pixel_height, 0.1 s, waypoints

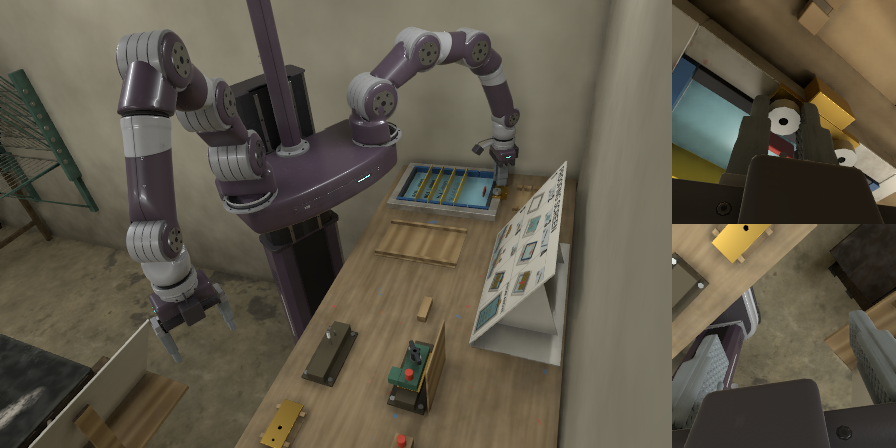R -334 607 540, 0 100 0, -82 0 -58, 94. L 410 853 1299, -2 100 0, 7 0 -100, 23. Base. Camera 904, -9 59 80, 99 15 0

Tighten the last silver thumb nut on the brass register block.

R202336297 L499178051500499500494 B500500500
